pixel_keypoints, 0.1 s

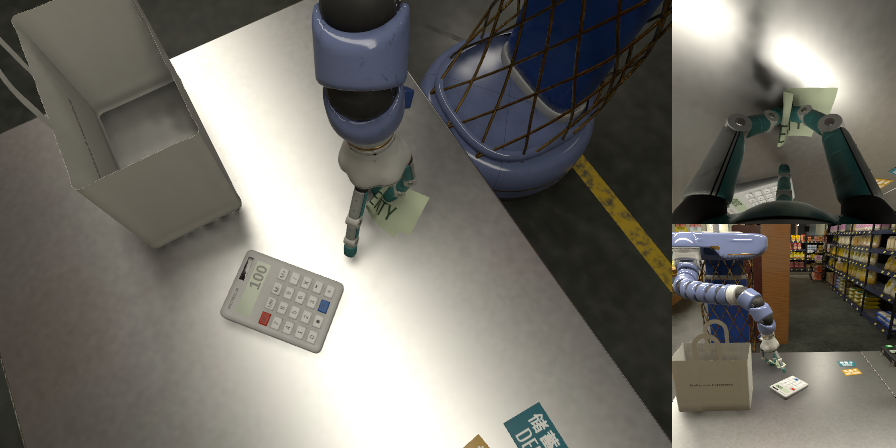R 66 -44 712, 17 40 90, 52 74 -43, 59, tips 0 -6 145, 8 6 146, -84 49 139. Camera 671, -4 -34 -94

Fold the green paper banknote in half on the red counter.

R544393498532430495556480512t500503499i496496498m501500500
